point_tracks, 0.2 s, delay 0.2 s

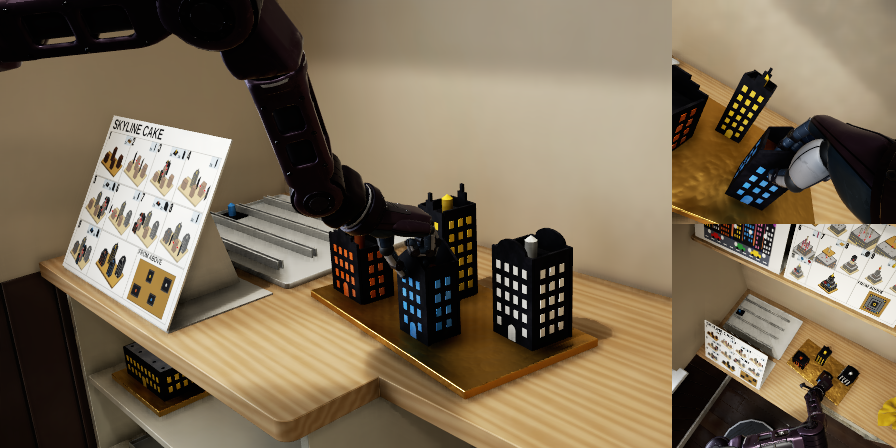R 102 54 1009, 25 83 50, 88 -41 25, 13, tips 12 24 105, 20 51 106, 6 50 105, -8 34 51, -18 34 46. Base. Camera 486, -8 -95 -31
0: (392.6, 186.2, 0.950)
1: (401.4, 269.5, 1.005)
2: (423.0, 258.6, 1.013)
3: (0.012, 0.024, 0.105)
4: (0.020, 0.051, 0.106)
5: (0.006, 0.050, 0.105)
6: (-0.008, 0.034, 0.051)
7: (-0.018, 0.034, 0.046)
base: (0.000, 0.000, 0.000)

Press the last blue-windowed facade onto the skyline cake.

0: (392.1, 186.0, 0.949)
1: (398.4, 270.6, 1.004)
2: (425.3, 257.1, 1.014)
3: (0.013, 0.021, 0.104)
4: (0.020, 0.058, 0.105)
5: (0.006, 0.057, 0.105)
6: (-0.008, 0.034, 0.054)
7: (-0.018, 0.034, 0.047)
